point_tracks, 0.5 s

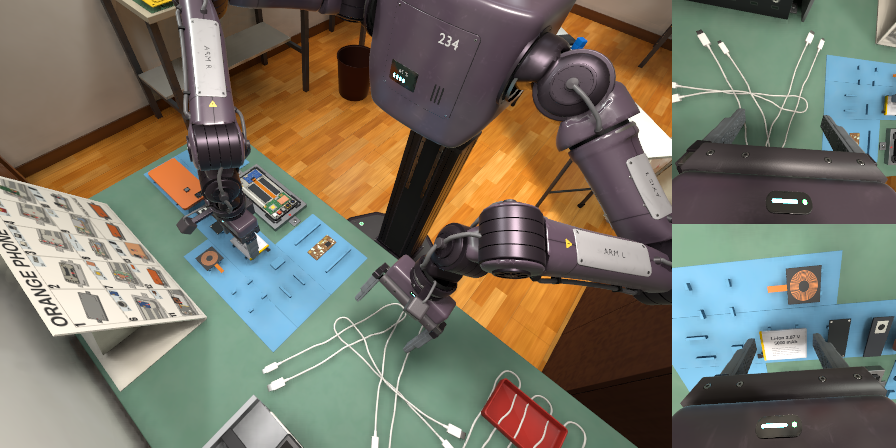R -217 37 774, -5 56 83, -74 -58 34, 82. L 89 170 607, -43 64 63, -69 -69 23, 110. Base. Camera 719, 6 -55 -83
0: (228.9, 207.9, 0.674)
1: (254.3, 252.8, 0.757)
2: (225.8, 226.1, 0.791)
10: (425.1, 282.9, 0.531)
11: (359.2, 291.6, 0.622)
12: (411.6, 346.5, 0.592)
base: (0.000, 0.000, 0.000)

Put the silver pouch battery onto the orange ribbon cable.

0: (231.4, 213.3, 0.691)
1: (256.0, 256.7, 0.773)
2: (228.0, 230.4, 0.808)
10: (425.1, 282.8, 0.531)
11: (359.2, 291.5, 0.622)
12: (411.6, 346.4, 0.592)
